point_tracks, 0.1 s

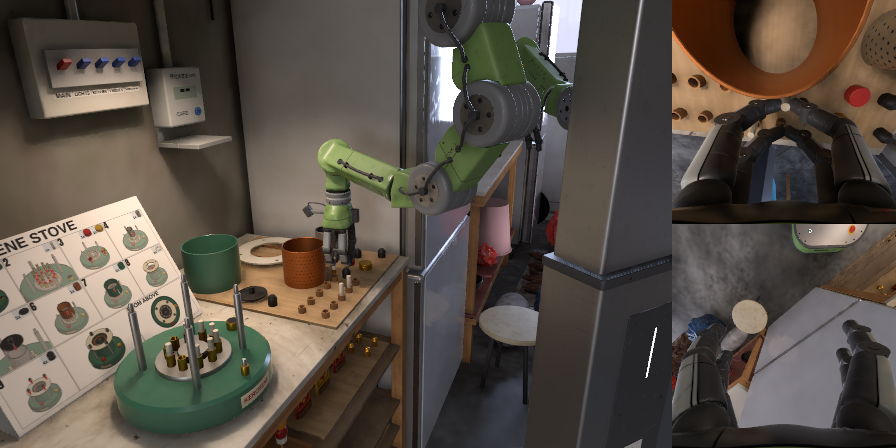R 510 -215 1389, 4 94 32, -91 17 -37, 126, tips 18 -74 147, 18 74 147, -18 74 147, -18 -74 147. L 12 89 1194, 4 94 33, 34 -32 88, 5, tips 18 11 146, 18 -9 146, -18 -4 146, -18 7 146. Base. Camera 542, -4 -94 -33
0: (516.8, 104.8, 1.350)
1: (532.9, 145.0, 1.416)
2: (493.3, 150.7, 1.361)
3: (0.018, -0.074, 0.147)
4: (0.018, 0.074, 0.147)
5: (-0.018, 0.074, 0.147)
6: (-0.018, -0.074, 0.147)
10: (338.0, 212.8, 1.155)
11: (341.5, 257.2, 1.205)
12: (338.1, 261.2, 1.183)
13: (0.018, 0.011, 0.146)
14: (0.018, -0.009, 0.146)
15: (-0.018, -0.004, 0.146)
16: (-0.018, 0.007, 0.146)
base: (0.000, 0.000, 0.000)

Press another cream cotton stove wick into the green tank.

0: (516.8, 104.8, 1.350)
1: (532.9, 144.9, 1.416)
2: (493.3, 150.7, 1.361)
10: (337.6, 208.1, 1.152)
11: (340.9, 253.2, 1.200)
12: (338.2, 256.3, 1.183)
13: (0.018, 0.003, 0.142)
14: (0.018, 0.002, 0.140)
15: (-0.018, 0.009, 0.139)
16: (-0.018, -0.008, 0.140)
